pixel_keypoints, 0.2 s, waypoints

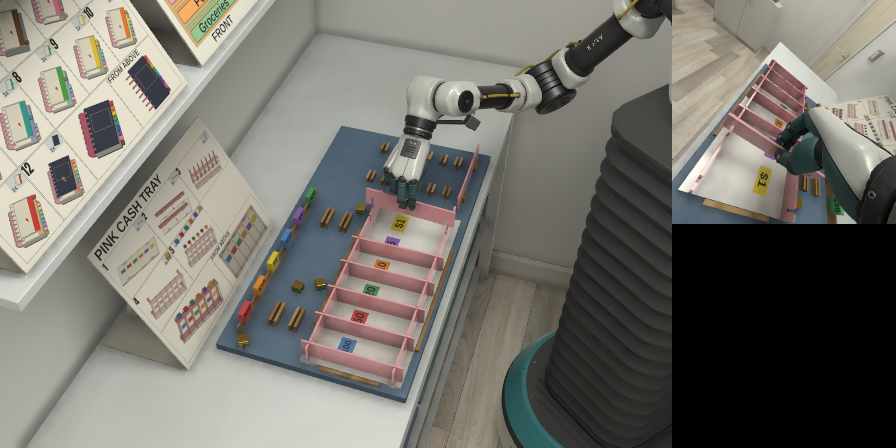R 152 -45 1672, -3 78 63, -41 57 -72, 0, tips 15 39 124, 23 53 125, 7 53 125, -10 42 56, -22 41 51. Base. Camera 1261, -2 -71 -70

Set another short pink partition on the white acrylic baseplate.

R574406503572472504568482501t501515494i498492497m499493497r500501500l500501500 B500500500
